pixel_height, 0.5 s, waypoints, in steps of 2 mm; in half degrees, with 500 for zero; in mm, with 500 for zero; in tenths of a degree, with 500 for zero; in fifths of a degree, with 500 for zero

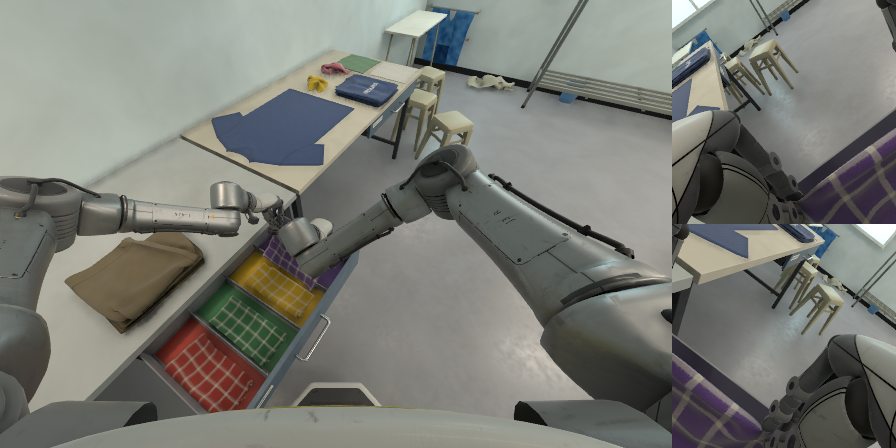R -58 684 456, -3 100 5, 46 -3 89, 0, tips 17 39 135, 26 53 135, 6 58 136, -11 51 132. L -204 687 547, 6 100 -1, -61 3 -80, 0, tips 17 -42 135, 25 -54 136, 7 -54 137, -11 -51 132. Base. Head 0 52. Camera 1551, 0 79 62, 100 0 0

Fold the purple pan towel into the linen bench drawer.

R323239422505500497500t502521492i496488495m500492496r500501500 L284219419504500498500t503478491i497513495m499509495r500499500 B500500500
